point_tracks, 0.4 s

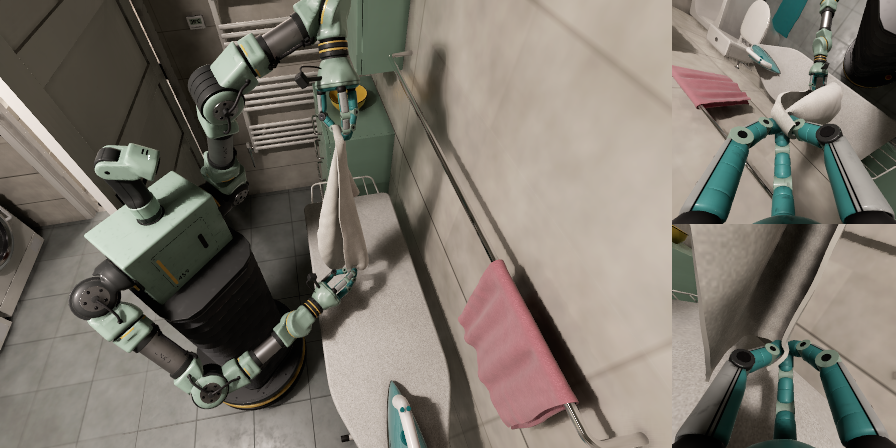R 49 154 1101, 72 -62 32, 69 56 -45, 0, tips 0 -6 148, 7 7 148, -6 6 147. L 15 -199 750, 12 92 36, -94 -1 35, 0, tips 0 8 147, 4 -7 147, -6 -6 148. Camera 2005, -4 -60 -80
0: (323.1, 296.6, 1.063)
1: (348.0, 268.9, 1.105)
2: (352.5, 272.9, 1.096)
3: (0.000, -0.006, 0.148)
4: (0.007, 0.007, 0.148)
5: (-0.006, 0.006, 0.147)
10: (335.2, 73.0, 0.707)
11: (337.6, 132.6, 0.754)
12: (346.2, 131.8, 0.747)
13: (0.000, 0.008, 0.147)
14: (0.004, -0.007, 0.147)
15: (-0.006, -0.006, 0.148)

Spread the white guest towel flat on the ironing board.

0: (323.1, 296.6, 1.063)
1: (343.7, 265.1, 1.114)
2: (356.9, 276.8, 1.087)
3: (0.000, 0.023, 0.127)
4: (-0.026, -0.015, 0.117)
5: (0.027, -0.015, 0.117)
10: (335.2, 72.9, 0.707)
11: (329.0, 133.2, 0.761)
12: (355.0, 131.0, 0.740)
13: (0.000, -0.021, 0.127)
14: (-0.026, 0.015, 0.118)
15: (0.028, 0.016, 0.117)
